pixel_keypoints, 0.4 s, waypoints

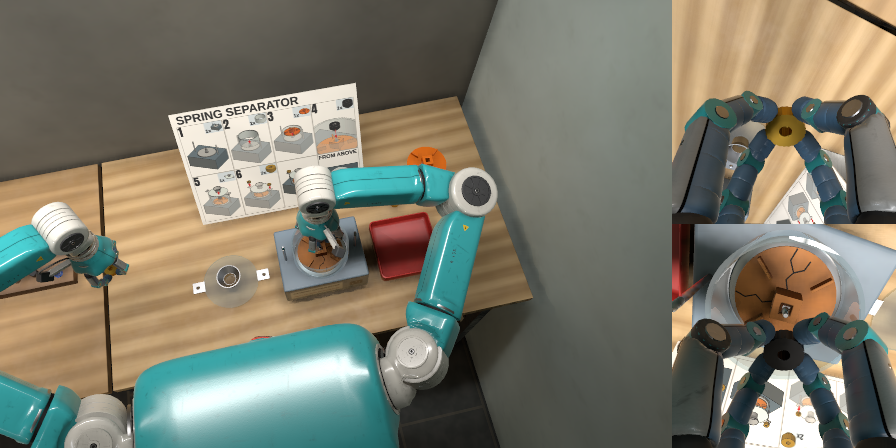R -35 26 1151, 1 40 91, -96 -25 12, 21, tips 0 -17 123, 18 0 122, 0 17 123, -17 0 123. L -463 93 1105, 1 40 92, -99 -15 7, 20, tips 0 17 122, 15 0 122, 0 -17 122, -19 0 122. Base. Camera 1246, -1 -40 -92

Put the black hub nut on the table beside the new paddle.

R491466485498506487487500486t500511495i485504493m501483491r516504492 L250535501269565500281568501t501484491i478500487m505523487r519500489 B500500500
